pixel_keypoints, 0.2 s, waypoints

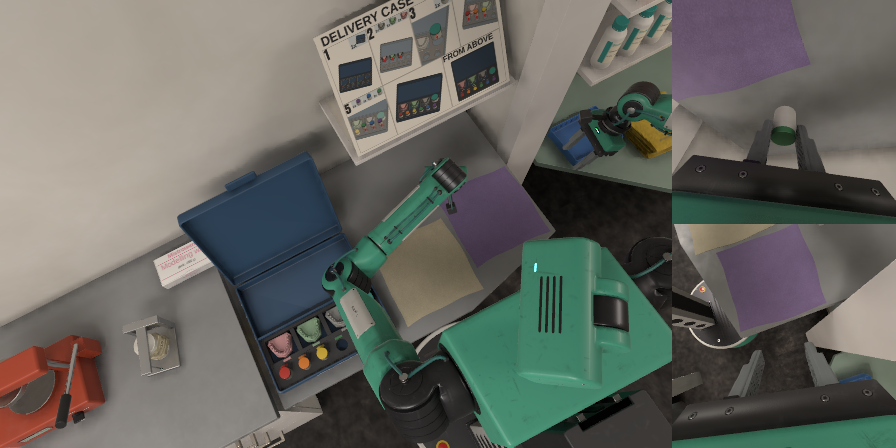R 621 -178 1257, -28 46 84, -27 -88 40, 52. L 315 -147 1420, 15 -13 98, -99 -2 15, 29. Base. Camera 1365, -14 -37 -92

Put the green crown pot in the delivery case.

R770353500742414500729380500 L607447453597443457612443458 B499501500
